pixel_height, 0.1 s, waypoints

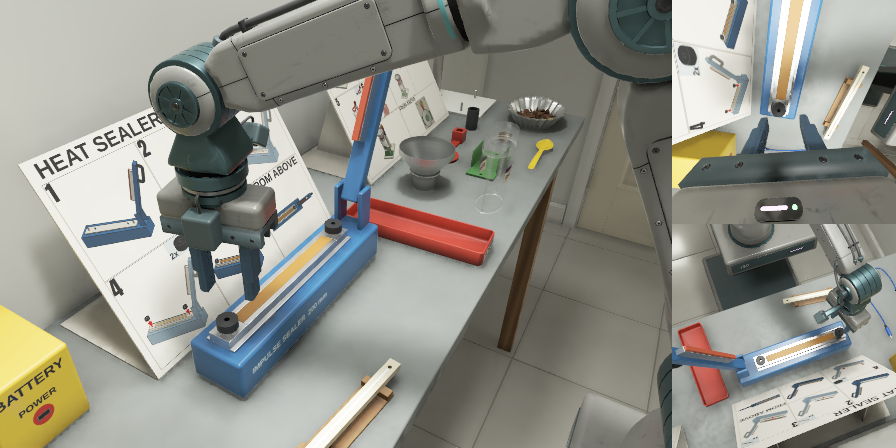R -120 394 472, 1 100 0, 96 -1 -28, 44. Camera 544, 0 55 83, 100 0 0

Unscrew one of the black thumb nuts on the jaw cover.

R222284145500509501500
